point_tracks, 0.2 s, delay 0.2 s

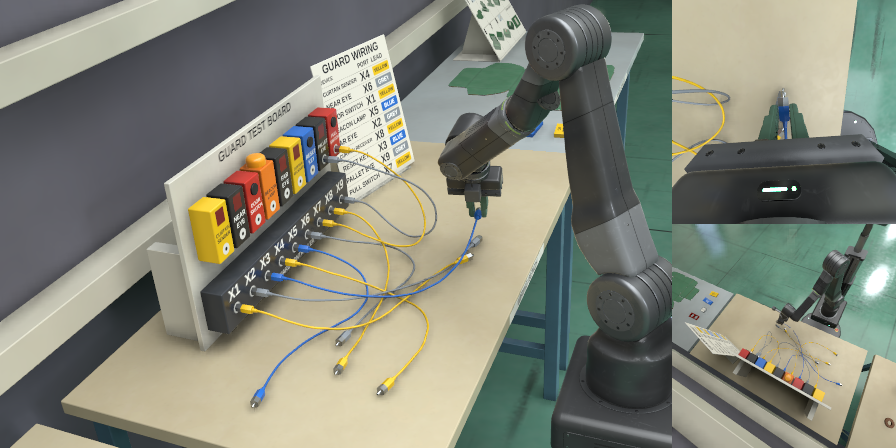R 310 -30 1759, 20 64 74, 95 5 -30, 15. Base. Camera 914, -10 -88 -46
0: (473.0, 171.7, 1.670)
1: (469.0, 209.1, 1.765)
2: (485.3, 209.8, 1.754)
base: (0.000, 0.000, 0.000)

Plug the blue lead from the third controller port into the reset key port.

0: (453.5, 153.3, 1.651)
1: (447.8, 193.0, 1.742)
2: (457.3, 192.1, 1.741)
